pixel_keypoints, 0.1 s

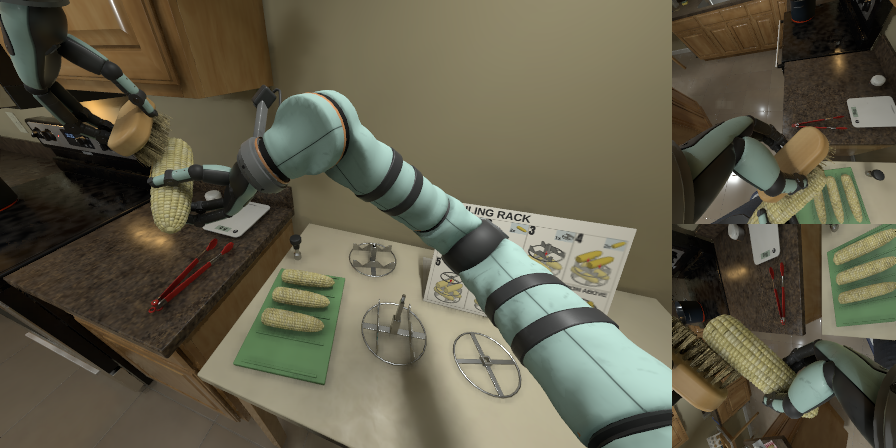R -207 -34 275, -96 9 -28, -17 62 77, 27, tips 15 19 104, 20 60 105, 5 58 105. L -260 -130 282, 34 42 84, 87 -48 -11, 37, tips 14 -13 105, 18 -62 105, 4 -63 105. Base. Camera 1445, 1 -80 -60

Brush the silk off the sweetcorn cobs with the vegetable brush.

R432451493325443512335472472t502539482i497471487m500487495 L118195446299345455277377463t502470491i499519495m500510497 B500500500
